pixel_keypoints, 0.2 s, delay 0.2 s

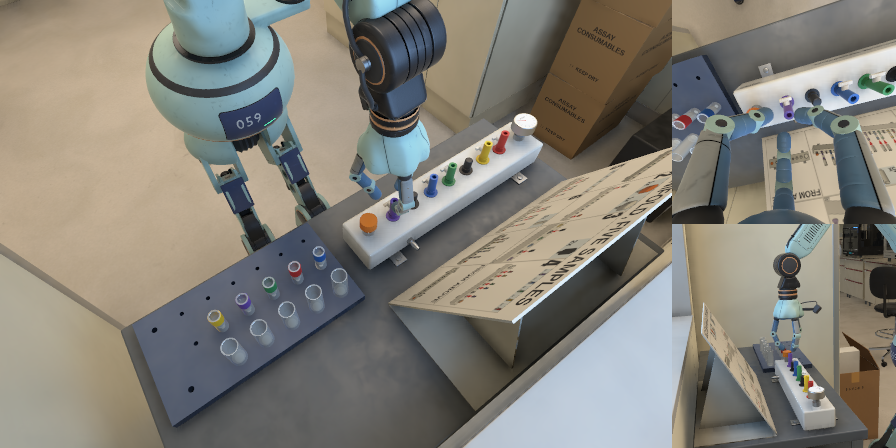R 85 -47 611, 10 53 84, 98 11 -18, 29, tips 0 -23 146, 19 11 146, -19 11 147. Base. Camera 592, -5 -55 -83

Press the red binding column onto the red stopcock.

R515400462503471475534489461t500500500i500500500m500500500 B500500500
